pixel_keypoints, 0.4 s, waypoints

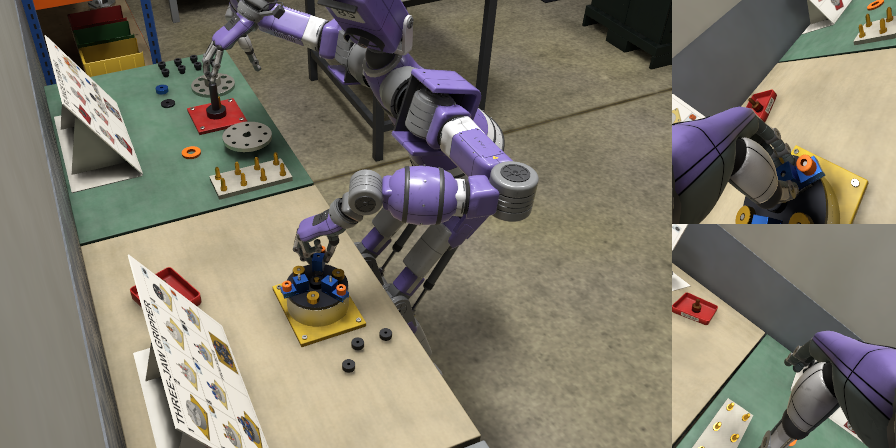R -246 -368 1834, 2 77 64, -90 29 -32, 96, tips 15 -12 123, 21 106 124, 4 106 125, -13 107 122. L -39 70 1636, 2 77 64, 99 8 -13, 17, tips 14 -30 124, 24 -62 125, 6 -62 125, -11 -43 56. Base. Camera 1211, -2 -77 -64

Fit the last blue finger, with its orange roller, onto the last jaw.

R393204500 L479488504487553505477552504t503476491i498512496m500513494r500500500 B500500500
